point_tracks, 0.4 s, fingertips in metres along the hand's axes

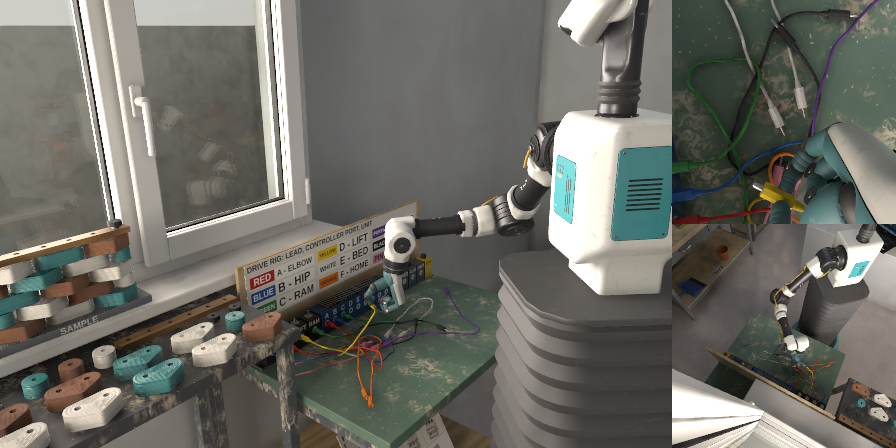R 95 232 1494, -72 65 23, 69 66 29, 1, tips 19 34 106, 19 55 108, 7 45 63, -10 43 56, -22 42 51. Base. Camera 783, -4 -95 -30
0: (403.0, 280.5, 1.466)
1: (367.3, 305.8, 1.491)
2: (372.5, 310.6, 1.497)
3 thumb: (0.019, 0.034, 0.106)
4 index: (0.019, 0.055, 0.108)
5 middle: (0.007, 0.045, 0.063)
6 ring: (-0.010, 0.043, 0.056)
7 little: (-0.022, 0.042, 0.051)
base: (0.000, 0.000, 0.000)

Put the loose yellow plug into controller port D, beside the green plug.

0: (402.7, 279.0, 1.525)
1: (374.7, 311.8, 1.531)
2: (379.0, 313.9, 1.544)
3 thumb: (0.021, 0.049, 0.098)
4 index: (0.023, 0.040, 0.098)
5 middle: (0.007, 0.045, 0.062)
6 ring: (-0.011, 0.042, 0.056)
7 little: (-0.021, 0.041, 0.051)
